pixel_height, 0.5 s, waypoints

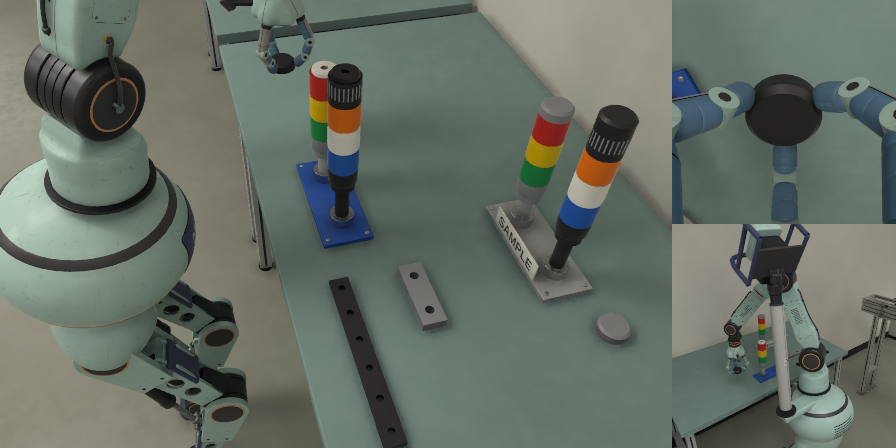R -97 645 1042, 1 100 1, 51 -1 86, 42, tips 0 -29 145, 25 15 145, -25 15 146. Base. Camera 804, 1 73 69, 100 -1 0

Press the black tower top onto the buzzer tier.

R302026296499500500485t500530484i463478474m538477473
